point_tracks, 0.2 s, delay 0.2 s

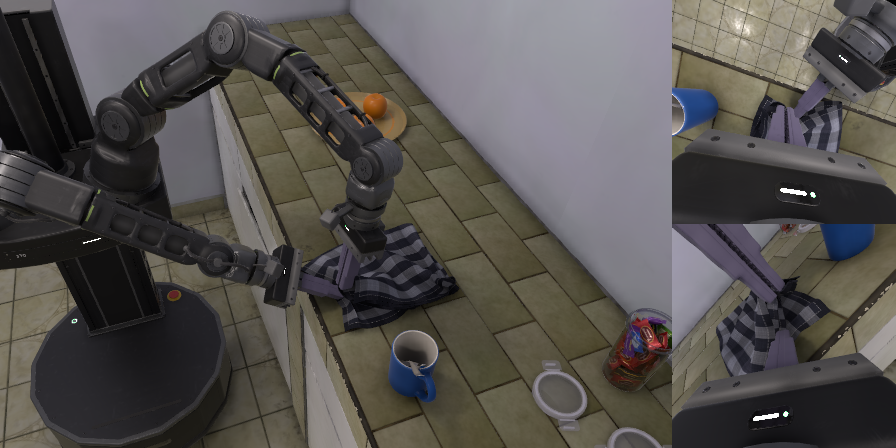R 1 139 1091, 86 31 41, -13 90 -41, 0. L 17 106 1016, -19 79 59, -45 -60 66, 3. Camera 879, 2 -72 -70
0: (282.6, 275.5, 1.041)
1: (336.2, 286.7, 1.095)
2: (335.0, 296.1, 1.087)
10: (357.3, 229.8, 0.945)
11: (341.2, 275.1, 1.024)
12: (346.8, 283.3, 1.009)

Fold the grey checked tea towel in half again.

0: (282.0, 276.2, 1.044)
1: (335.3, 287.7, 1.098)
2: (334.0, 297.0, 1.090)
10: (355.9, 198.8, 0.939)
11: (339.8, 247.1, 1.017)
12: (344.8, 254.1, 1.003)
